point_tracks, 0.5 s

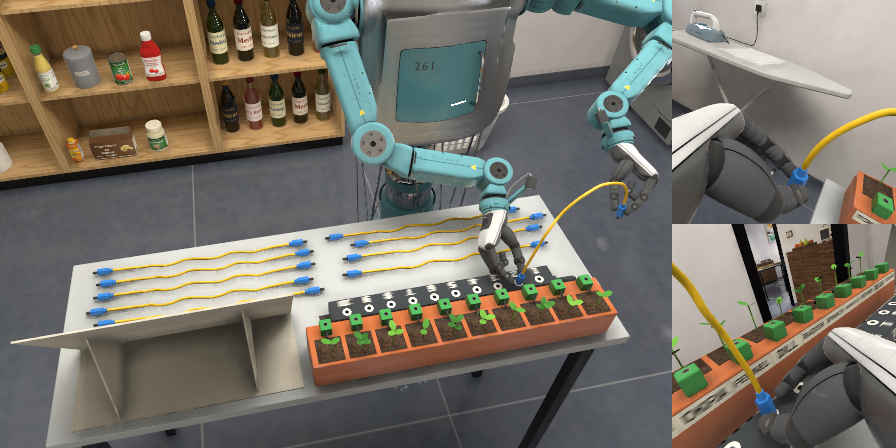R 374 103 1192, 51 86 -6, -78 43 -46, 11, tips 15 29 124, 15 66 125, 6 43 74. L 589 -33 1172, -42 90 -6, -85 -37 38, 3, tips 16 -33 124, 18 -57 125, 7 -45 62. Base. Camera 987, -1 -69 -72
0: (483.5, 223.0, 1.199)
1: (518.6, 268.6, 1.199)
2: (509.3, 275.6, 1.185)
3: (0.015, 0.029, 0.124)
4: (0.015, 0.066, 0.125)
5: (0.006, 0.043, 0.074)
10: (644.8, 154.3, 1.179)
11: (616.2, 204.8, 1.176)
12: (627.9, 208.8, 1.167)
13: (0.016, -0.033, 0.124)
14: (0.018, -0.057, 0.125)
15: (0.007, -0.045, 0.062)
base: (0.000, 0.000, 0.000)

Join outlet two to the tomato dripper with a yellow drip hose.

0: (484.7, 223.9, 1.199)
1: (520.4, 269.2, 1.200)
2: (510.0, 277.0, 1.184)
3: (0.015, 0.026, 0.124)
4: (0.015, 0.068, 0.125)
5: (0.007, 0.043, 0.074)
10: (644.8, 154.2, 1.179)
11: (616.9, 204.9, 1.175)
12: (627.1, 208.4, 1.168)
13: (0.020, -0.050, 0.118)
14: (0.019, -0.041, 0.119)
15: (0.006, -0.045, 0.063)
